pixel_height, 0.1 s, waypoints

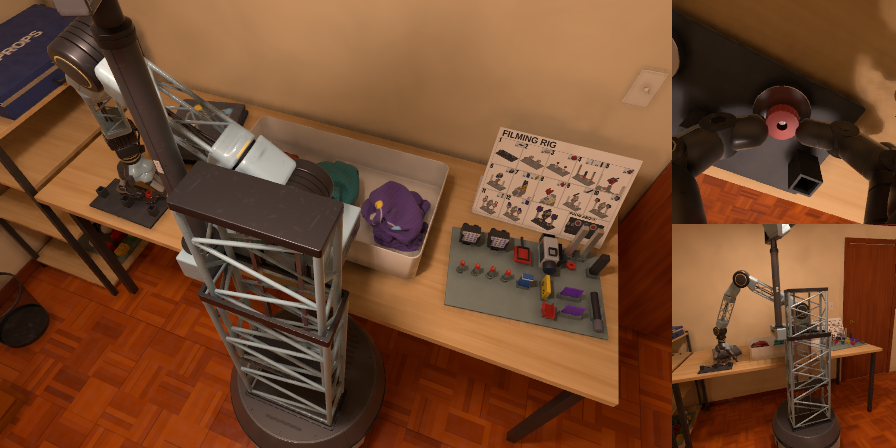R -645 1144 1003, -1 100 0, 100 1 2, 21, tips 0 -25 158, 30 100 175, 0 19 160, -30 99 175. Base. Camera 1181, 0 79 61, 100 0 0

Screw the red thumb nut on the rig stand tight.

R149195036500500500509t500494500i500500500m500505500r500500500 B500500500
